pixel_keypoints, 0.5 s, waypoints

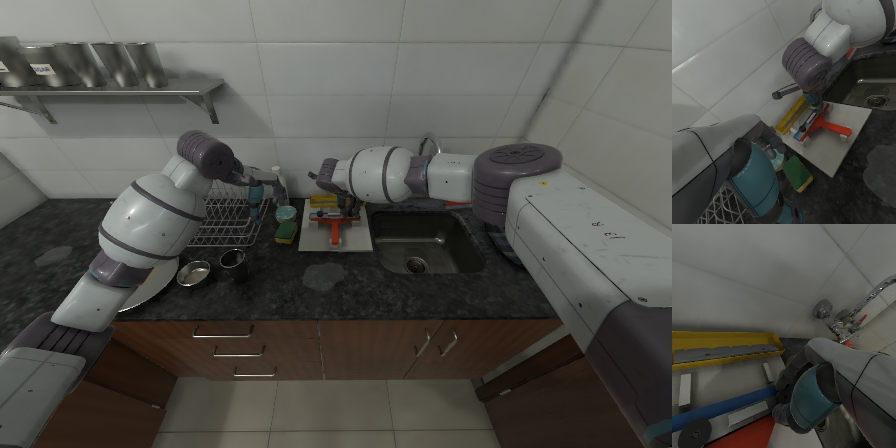R 53 -48 908, 0 74 67, 70 -48 53, 21, tips 21 38 153, 34 79 155, 9 80 155. L -207 -46 694, 0 74 67, -41 61 -68, 86, tips 21 -5 153, 30 -111 155, 6 -112 154. Base. Head 0 42. Camera 645, 0 -74 -67

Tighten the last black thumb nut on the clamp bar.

R514443498515487489511474508t500494500i500504500m500505500 L424425499421492494443462504t500500500i500500500m500500500 B500500500
